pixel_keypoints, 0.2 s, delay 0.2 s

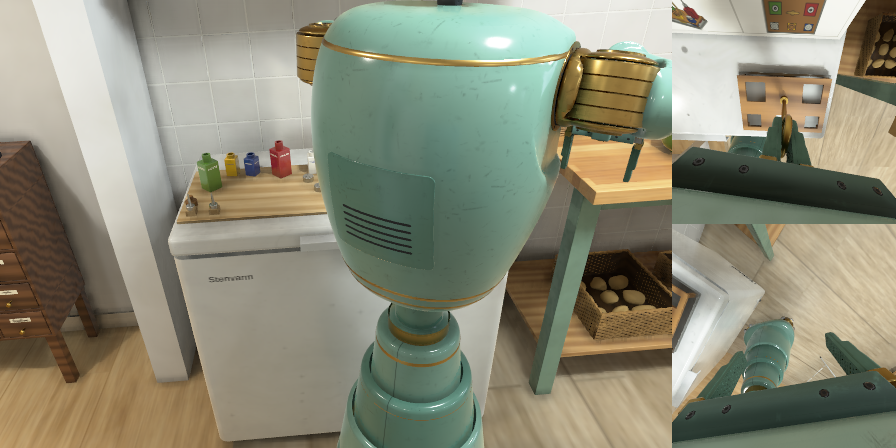R 537 -115 1048, 4 85 52, 81 28 -51, 110. L 323 -241 1314, 4 85 52, 99 3 -12, 8. Base. Camera 673, -4 -85 -52

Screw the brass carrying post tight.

R770333500 L627292500626361498619359503 B500500500
